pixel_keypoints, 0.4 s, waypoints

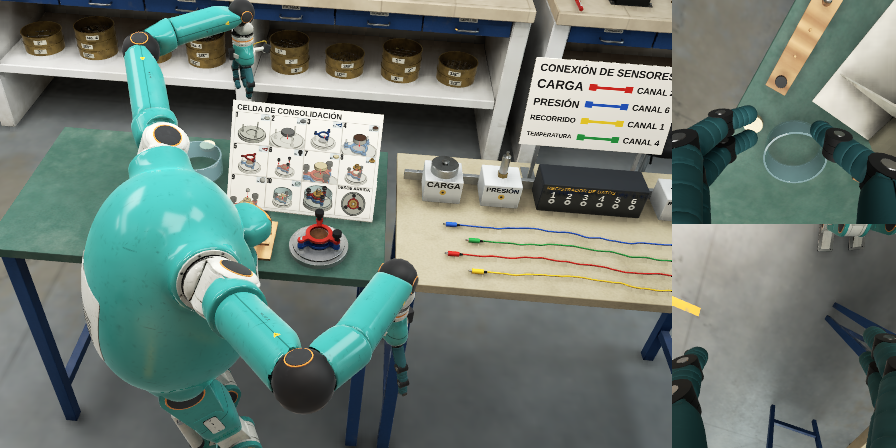R 99 272 1359, -5 75 66, -42 -62 67, 126, tips 0 -75 146, 12 74 147, -12 74 147. L -268 -400 1993, -5 75 66, 42 61 -67, 44, tips 0 31 146, 12 -30 146, -12 -30 146. Base. Camera 1260, 4 -75 -66

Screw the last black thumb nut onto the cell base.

Ri500500500m500500500 L409313557415372554407354555t500501500i500499500m500500500 B500500500
